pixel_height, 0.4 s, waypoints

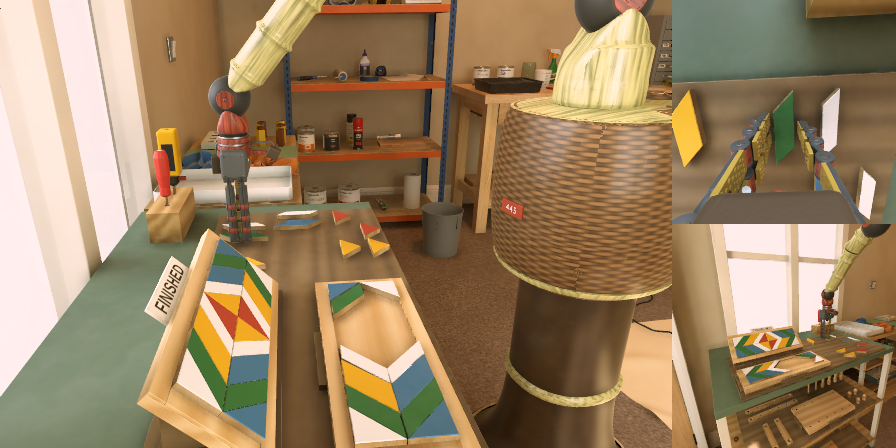R -209 405 1011, 0 100 0, -9 0 100, 36. Base. Camera 445, 0 37 93, 100 1 0

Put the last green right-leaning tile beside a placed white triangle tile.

R240227040500499500483 B500500500
